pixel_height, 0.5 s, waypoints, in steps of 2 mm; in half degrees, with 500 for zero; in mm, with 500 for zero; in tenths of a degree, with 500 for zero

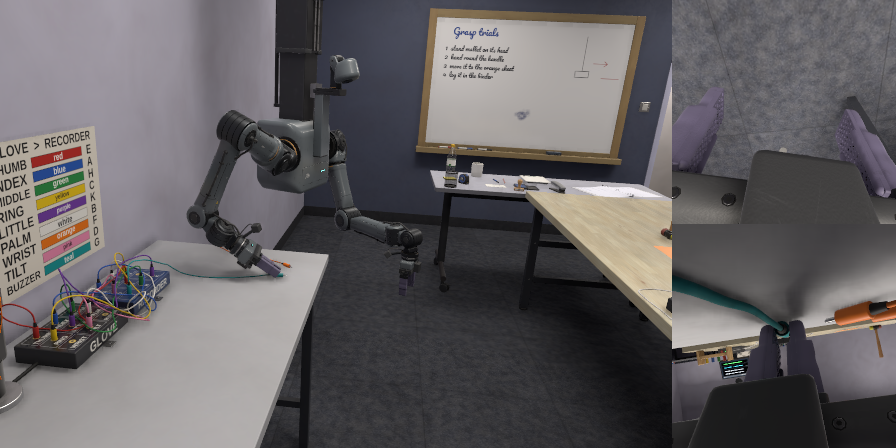R -161 615 1505, 82 58 2, -3 0 100, 11. L 322 822 1898, 0 100 0, -42 0 -91, 94. Base. Camera 1436, 1 29 96, 100 -5 0

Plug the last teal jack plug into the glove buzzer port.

R245248460498496548489 L406287307
